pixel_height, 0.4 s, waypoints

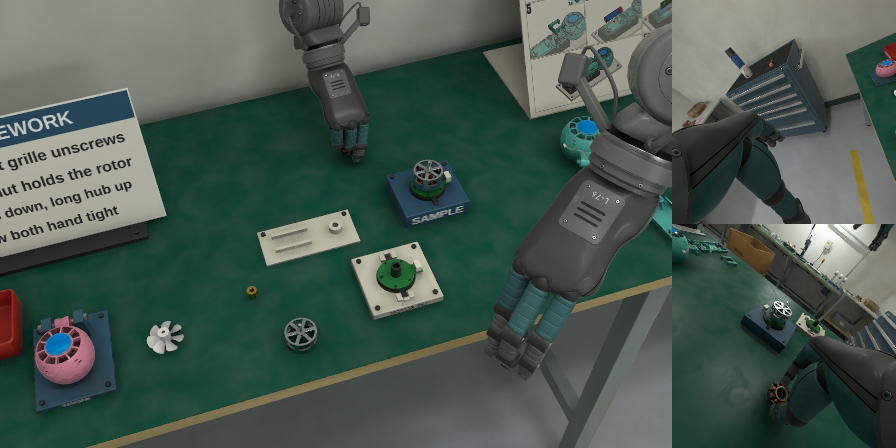R -16 806 840, 0 100 0, 35 0 -94, 16, tips 15 24 124, 15 66 125, 7 44 65, -10 41 58. L 150 537 355, 0 100 0, 69 0 72, 96, tips 15 12 123, 21 -106 124, 4 -106 125, -13 -107 122. Base. Camera 829, -4 76 64, 100 5 0

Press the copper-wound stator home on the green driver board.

R357149064499501501485t502523493i504477492m500501497r500502498 L538303292 B500500500
